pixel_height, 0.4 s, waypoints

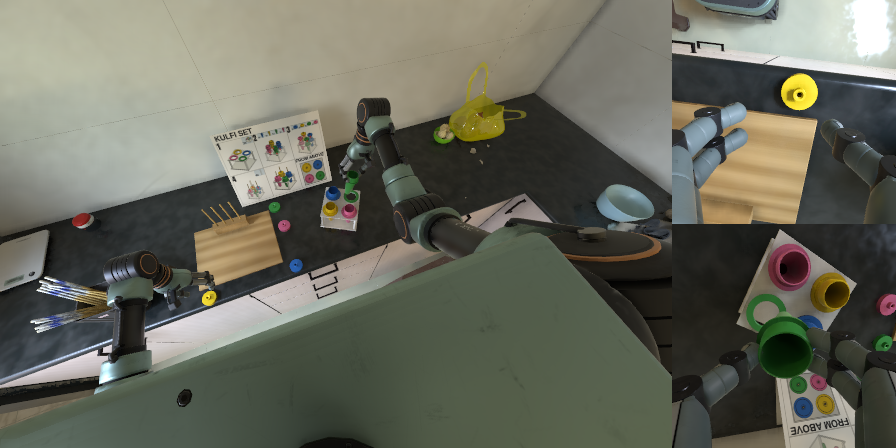R 61 613 532, -17 98 -7, -90 -18 -40, 33, tips 0 -26 145, 12 25 147, -12 24 146. L -437 721 158, 7 100 2, -91 7 -41, 60, tips 0 39 145, 12 -38 146, -12 -38 146. Base. Head -20 61. Camera 832, 0 88 48, 100 0 0

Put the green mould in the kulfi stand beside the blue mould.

R352176207506500485485t500511497i500490497m500492498 L199293076498500507501t500500500i500500500m500499500 B500500500
